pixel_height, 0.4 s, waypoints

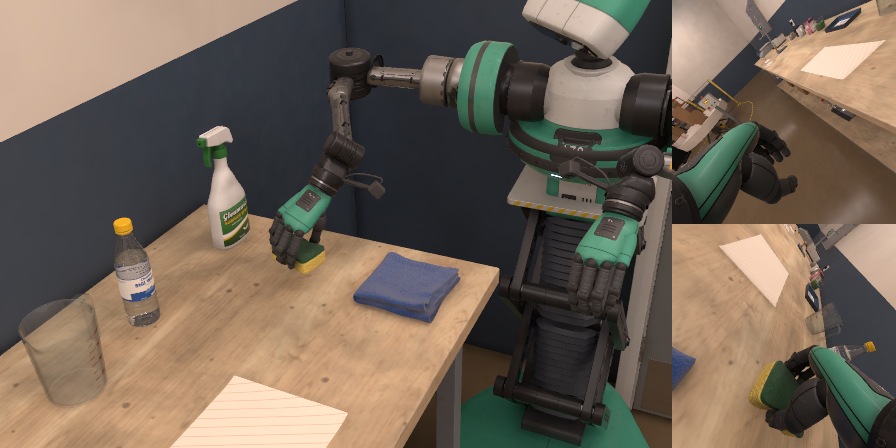R -120 778 1245, -23 96 14, -61 -3 -79, 50, tips 16 11 125, 21 77 126, 4 76 125, -12 72 122, -27 72 109. L 341 700 947, -8 99 -11, 61 14 78, 28, tips 14 -25 124, 21 -68 126, 4 -68 126, -12 -69 121, -27 -71 109. Camera 859, -3 50 87, 100 6 0

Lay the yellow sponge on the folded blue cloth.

R346254085501500499485t499505500i500499500m500499500r499498499l500501500 L584298159500500500501t500500500i500500500m500500500r500500500l500500500
